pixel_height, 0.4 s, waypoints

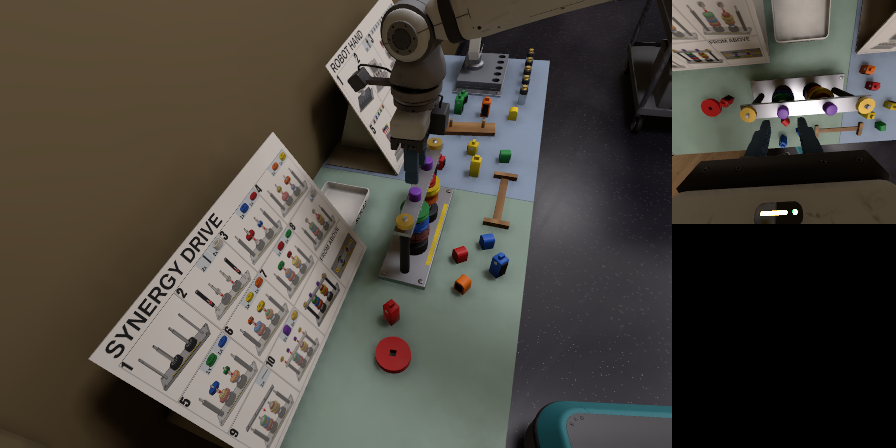R 78 427 505, 2 100 0, 37 0 93, 38. Camera 638, -9 73 67, 99 12 0

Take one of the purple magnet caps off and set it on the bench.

R414192154501501502500
